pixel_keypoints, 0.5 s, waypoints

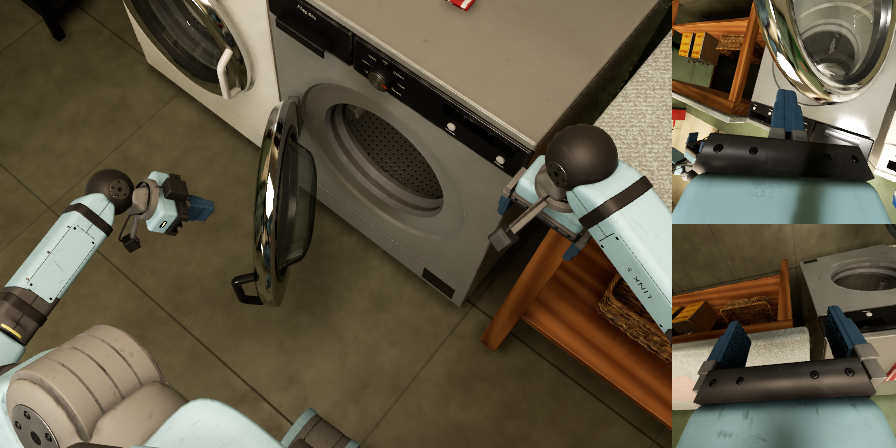R 276 -1 957, 1 42 91, -76 -58 28, 94. L -235 -24 1263, 75 15 64, -29 -80 53, 0. Camera 1836, -1 -42 -91

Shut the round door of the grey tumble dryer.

R728434500 L331507639393508596392526597
